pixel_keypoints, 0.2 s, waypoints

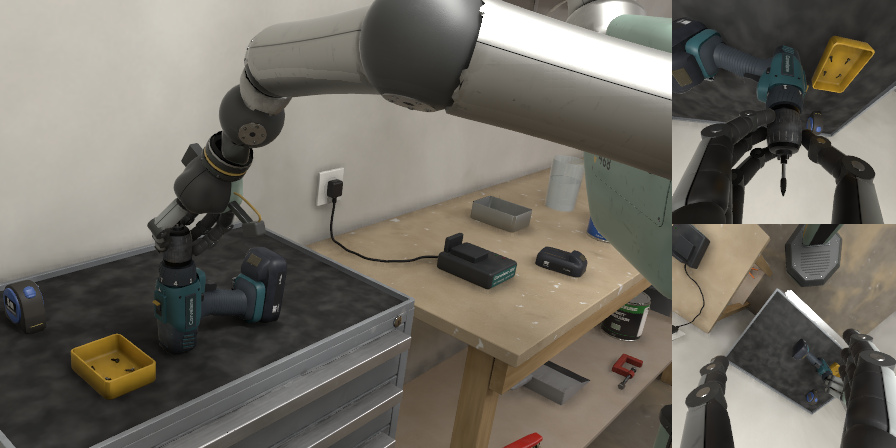R 91 -240 1040, -9 93 36, 3 36 -93, 126, tips 0 -75 145, 23 74 147, 0 74 147, -23 74 147. L -216 19 948, -50 63 59, -61 23 -76, 34, tips 0 27 144, 23 -19 146, 0 -25 146, -23 -10 145. Camera 559, 9 -93 -36

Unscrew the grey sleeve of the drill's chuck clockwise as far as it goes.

R568141501 L375446500334534516358526500t500470487i500516494m500517495r500514494
